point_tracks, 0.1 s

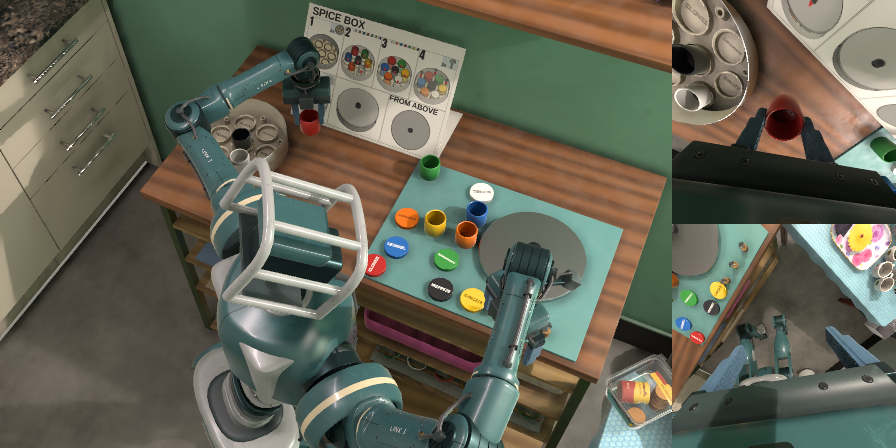R 298 183 1348, 4 58 81, 43 72 -54, 110. L -65 -259 1923, 4 58 81, 100 -2 -3, 48. Base. Camera 2348, -4 -58 -81
0: (518.6, 293.9, 1.251)
1: (488.0, 299.7, 1.383)
2: (529.5, 360.0, 1.313)
10: (305.0, 82.0, 1.826)
11: (322.3, 117.2, 1.922)
12: (294.7, 117.9, 1.925)
base: (0.000, 0.000, 0.000)

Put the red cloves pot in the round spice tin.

0: (518.6, 293.9, 1.251)
1: (488.1, 299.9, 1.383)
2: (529.6, 360.1, 1.313)
10: (286.1, 75.0, 1.842)
11: (302.0, 110.3, 1.939)
12: (278.7, 110.8, 1.941)
